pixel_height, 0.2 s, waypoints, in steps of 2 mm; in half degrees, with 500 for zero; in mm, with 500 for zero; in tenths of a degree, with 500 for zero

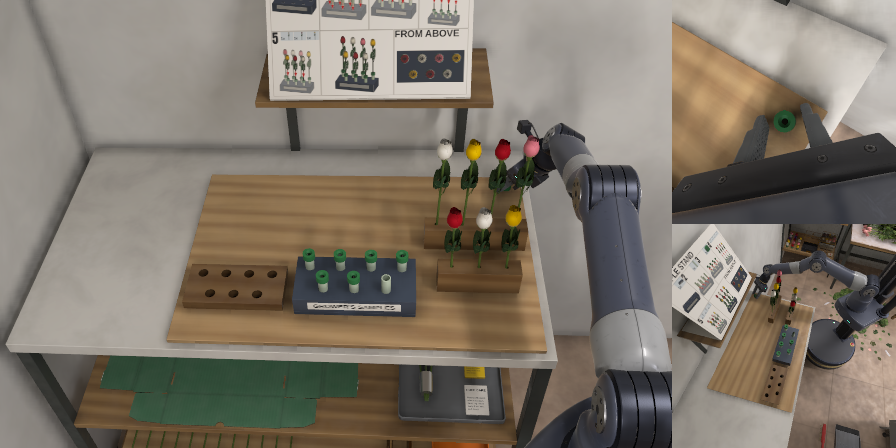R 348 1184 1261, -37 84 40, 74 0 68, 42. Base. Camera 2014, -3 72 69, 100 5 0

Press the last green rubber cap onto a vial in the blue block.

R506182414 B500500500
